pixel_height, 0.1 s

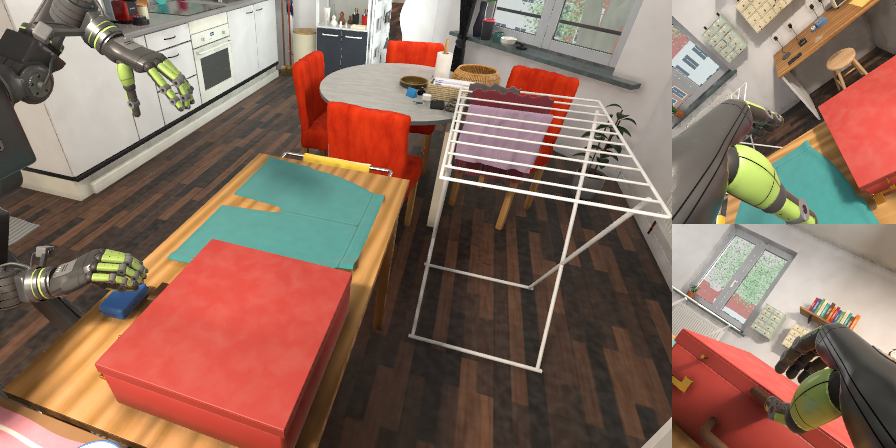R -387 581 593, 81 56 16, 55 -83 9, 29, tips 15 25 124, 21 68 125, 4 70 125, -12 71 122, -27 72 109. L -346 297 786, 24 97 -8, -93 25 28, 96, tips 15 12 123, 21 -106 124, 4 -106 125, -13 -107 122, -28 -104 102. Base. Camera 724, 2 59 81, 100 -3 0

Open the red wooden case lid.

R139281132501499497494t500506499i500497499m500498500r500500500l500500500 L157107428500500500500 B500500500
